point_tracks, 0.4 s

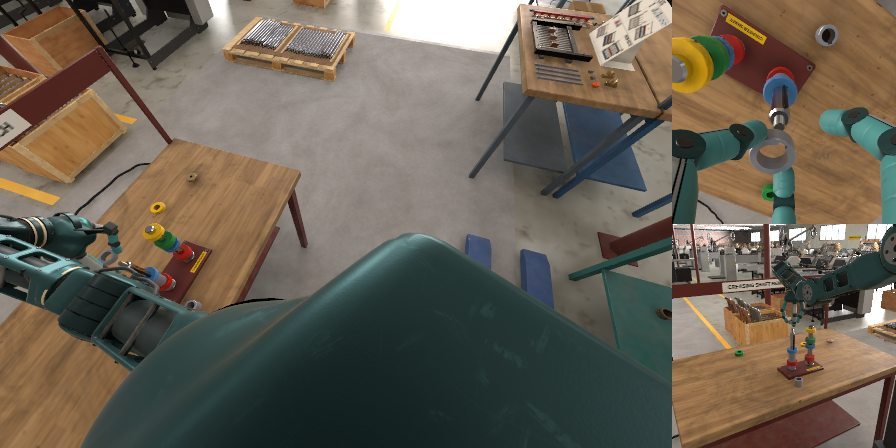R -564 85 605, -2 50 87, -29 83 -48, 48, tips 0 -24 152, 35 20 153, -28 16 154. Base. Camera 852, 0 -49 -87
0: (61.3, 235.6, 0.501)
1: (117.5, 245.6, 0.621)
2: (97.3, 270.1, 0.589)
3: (0.000, -0.024, 0.152)
4: (0.035, 0.020, 0.153)
5: (-0.028, 0.016, 0.154)
base: (0.000, 0.000, 0.000)

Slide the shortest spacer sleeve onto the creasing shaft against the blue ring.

0: (79.8, 241.3, 0.528)
1: (126.4, 253.3, 0.644)
2: (113.0, 272.2, 0.616)
3: (0.000, -0.014, 0.148)
4: (0.036, 0.020, 0.153)
5: (-0.014, 0.008, 0.149)
